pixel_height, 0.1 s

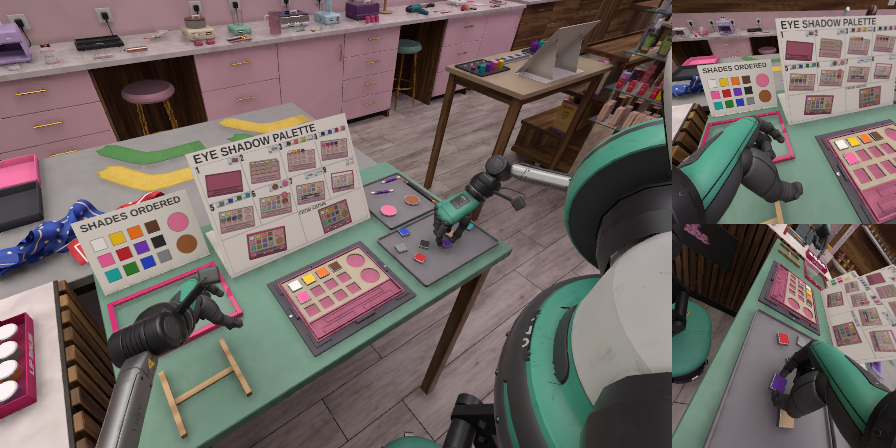R 309 636 672, 0 100 0, -95 0 -32, 11, tips 15 28 124, 15 65 125, 6 44 69, -10 40 61, -21 40 55. L -189 551 392, 46 82 34, 60 0 -80, 45, tips 15 -6 124, 15 -87 126, 6 -44 74, -10 -40 66, -22 -39 59. Base. Camera 658, 2 66 75, 100 -3 0

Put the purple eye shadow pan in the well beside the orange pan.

R447236035500500500489t500505499i500495499m500501498r500501498l500501498 L226306107t500500500i500500500m500500500r500500500l500500500
